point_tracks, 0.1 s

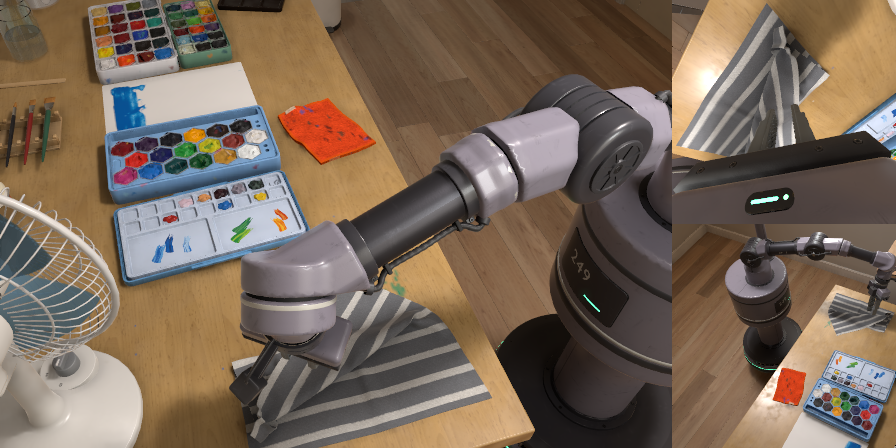R -43 162 741, -1 41 91, -94 -30 12, 24. Camera 1480, 0 -68 -74
0: (295.9, 328.9, 0.631)
1: (317.1, 357.7, 0.738)
2: (284.3, 346.0, 0.744)

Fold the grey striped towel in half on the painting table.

0: (293.8, 291.8, 0.659)
1: (322.2, 340.3, 0.752)
2: (295.0, 322.7, 0.768)
